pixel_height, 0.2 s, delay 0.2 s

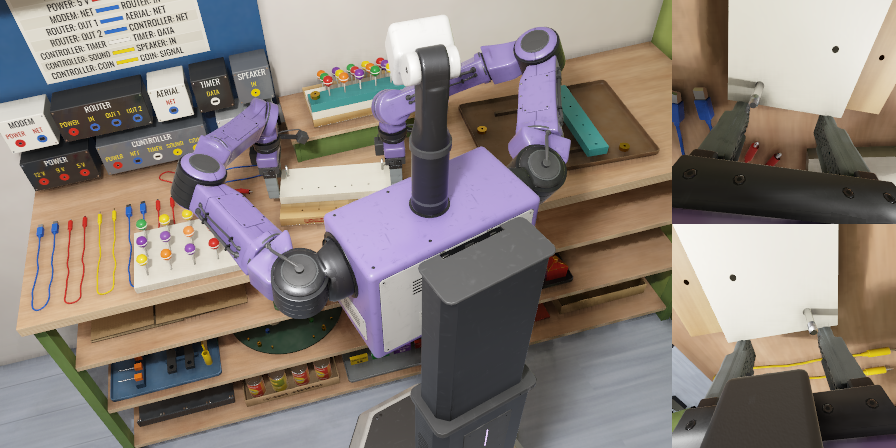R 48 1102 1192, 2 100 -1, 0 1 100, 67. L -260 1103 1191, -1 100 -1, 0 -1 -100, 67. Base. Camera 1159, -7 73 68, 100 9 0

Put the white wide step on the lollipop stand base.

R400166080500506502499 L270177076500500498499 B500500500
